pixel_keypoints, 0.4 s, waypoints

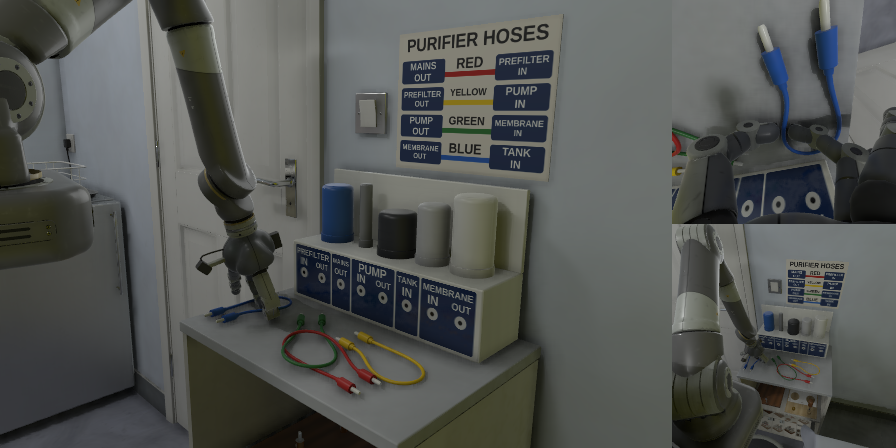R -138 174 1049, 21 91 35, -42 -24 88, 10, tips 0 -18 158, 30 125 157, 0 15 160, -30 125 157. Camera 394, 0 -98 -21

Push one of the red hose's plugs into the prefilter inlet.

R415549500432631505429625497t500504500i500500500m500491499r500500500
